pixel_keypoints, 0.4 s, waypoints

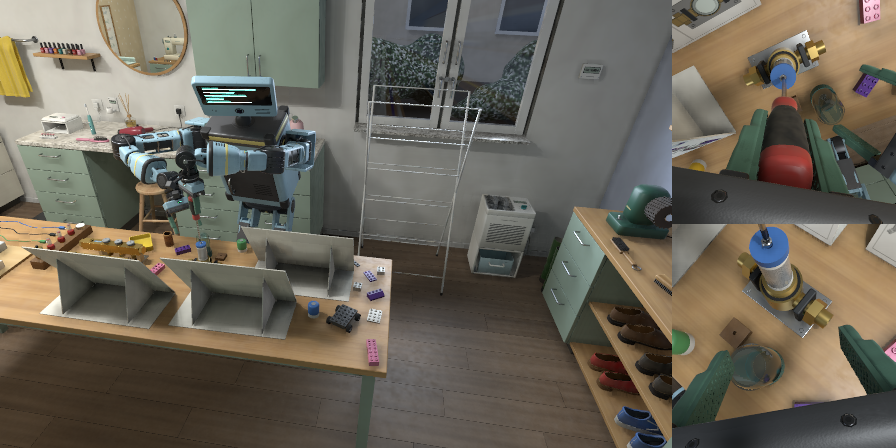R -613 13 1669, 36 93 7, -75 33 -58, 90. L -535 -57 1529, -3 86 52, -70 -38 60, 29. Base. Camera 1057, 3 -86 -52

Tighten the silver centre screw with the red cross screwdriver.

R341463500 L354433499356476489361476509 B500500500
